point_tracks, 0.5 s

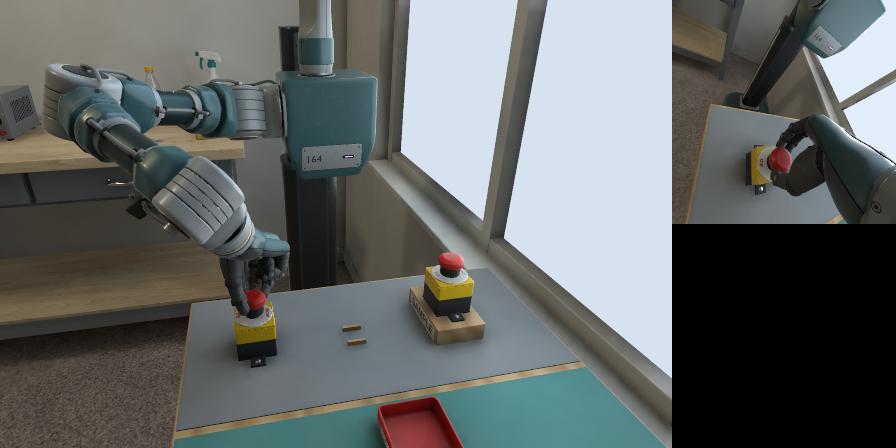R -123 105 640, 0 90 43, 33 -41 85, 30, tips 14 22 124, 24 67 125, 6 68 125, -10 43 56, -22 42 51. Base. Camera 465, 0 -90 -44
0: (243.0, 221.1, 0.588)
1: (241.9, 305.0, 0.618)
2: (258.9, 285.9, 0.661)
3: (0.014, 0.022, 0.124)
4: (0.024, 0.067, 0.125)
5: (0.006, 0.068, 0.125)
6: (-0.010, 0.043, 0.056)
7: (-0.022, 0.042, 0.051)
base: (0.000, 0.000, 0.000)

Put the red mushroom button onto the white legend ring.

0: (244.3, 222.6, 0.590)
1: (239.9, 297.7, 0.639)
2: (264.6, 295.1, 0.644)
3: (0.017, 0.042, 0.119)
4: (0.023, 0.059, 0.123)
5: (0.006, 0.059, 0.122)
6: (-0.011, 0.043, 0.055)
